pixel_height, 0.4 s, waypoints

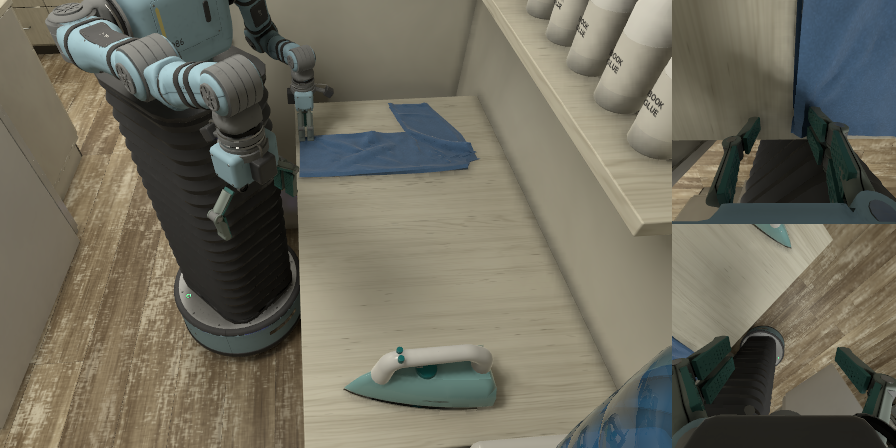R -129 553 510, 0 100 0, -65 1 -76, 120. L -95 884 1160, 0 100 0, 7 0 -100, 60. Camera 911, 0 75 66, 100 0 0

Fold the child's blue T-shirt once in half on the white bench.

R256211359499501501500 L313110087499500514500
